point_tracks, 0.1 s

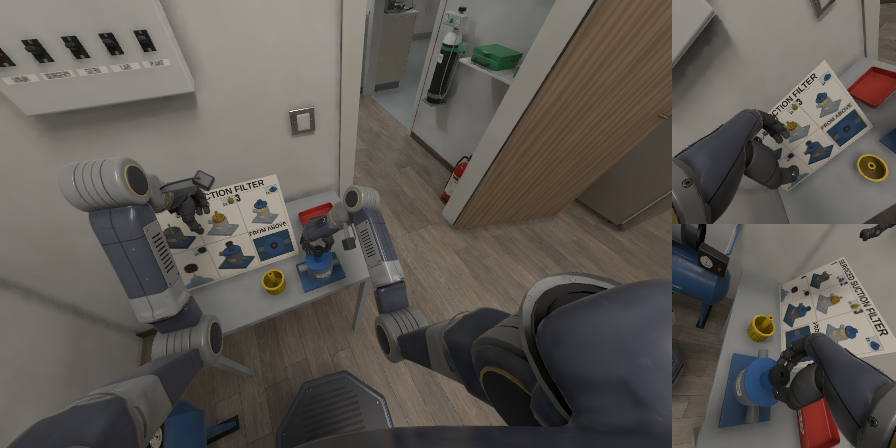R -54 78 713, 0 61 79, -100 -3 2, 26, tips 13 26 124, 23 68 125, 5 66 125, -10 42 56, -22 41 51. L -314 -11 541, 0 63 78, 25 75 -61, 44, tips 15 -17 124, 24 -76 125, 7 -76 125, -10 -40 66, -21 -39 60. Base. Camera 749, 0 -63 -78
0: (314.8, 224.9, 0.618)
1: (324.9, 248.8, 0.712)
2: (309.8, 248.3, 0.713)
3: (0.013, 0.026, 0.124)
4: (0.023, 0.068, 0.125)
5: (0.005, 0.066, 0.125)
6: (-0.010, 0.042, 0.056)
7: (-0.022, 0.041, 0.051)
10: (171.5, 178.1, 0.447)
11: (198.3, 228.9, 0.521)
12: (201.1, 208.4, 0.560)
13: (0.015, -0.017, 0.124)
14: (0.024, -0.076, 0.125)
15: (0.007, -0.076, 0.125)
16: (-0.010, -0.040, 0.066)
17: (-0.021, -0.039, 0.060)
base: (0.000, 0.000, 0.000)

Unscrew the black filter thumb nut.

0: (314.8, 225.3, 0.617)
1: (322.3, 247.8, 0.715)
2: (312.6, 251.4, 0.707)
3: (0.016, 0.049, 0.117)
4: (0.022, 0.054, 0.121)
5: (0.005, 0.054, 0.120)
6: (-0.010, 0.043, 0.056)
7: (-0.022, 0.042, 0.050)
10: (171.5, 178.1, 0.447)
11: (198.2, 229.0, 0.521)
12: (201.1, 208.4, 0.560)
14: (0.024, -0.077, 0.125)
16: (-0.010, -0.040, 0.067)
